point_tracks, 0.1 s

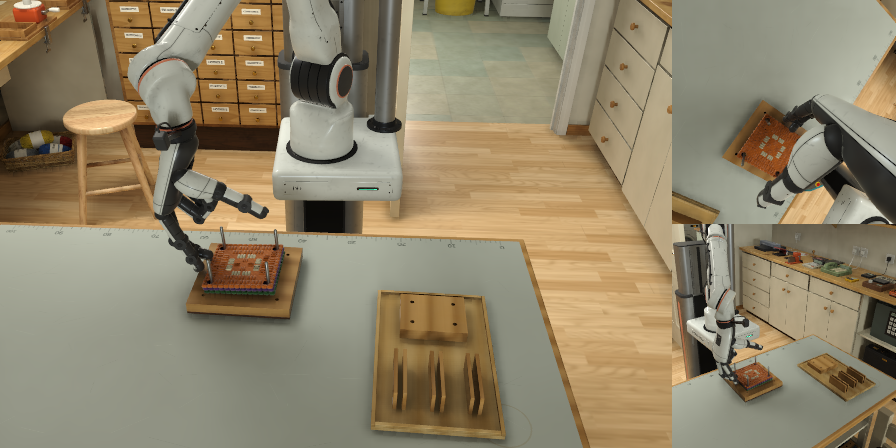R -192 20 1149, 69 63 36, -72 53 44, 136, tips 22 -15 175, 34 148 177, 9 136 179, -15 57 94, -30 56 84. Base. Camera 772, 1 -83 -56
0: (172.7, 189.9, 1.107)
1: (255.5, 210.5, 1.115)
2: (197.5, 257.4, 1.184)
3: (0.022, -0.015, 0.175)
4: (0.034, 0.148, 0.177)
5: (0.009, 0.136, 0.179)
6: (-0.015, 0.057, 0.094)
7: (-0.030, 0.056, 0.084)
base: (0.000, 0.000, 0.000)

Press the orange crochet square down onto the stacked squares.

0: (172.6, 193.4, 1.112)
1: (255.3, 212.7, 1.120)
2: (198.3, 260.3, 1.189)
3: (0.022, -0.016, 0.175)
5: (0.010, 0.176, 0.171)
